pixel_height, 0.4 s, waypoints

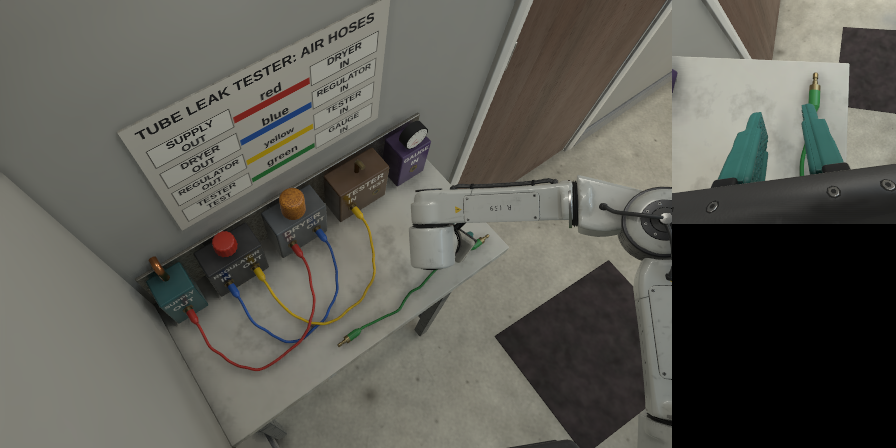R 253 945 451, 42 76 49, 76 0 -65, 34. Camera 1041, -1 90 45, 100 1 0

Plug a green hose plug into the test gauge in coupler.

R478235060500526500500
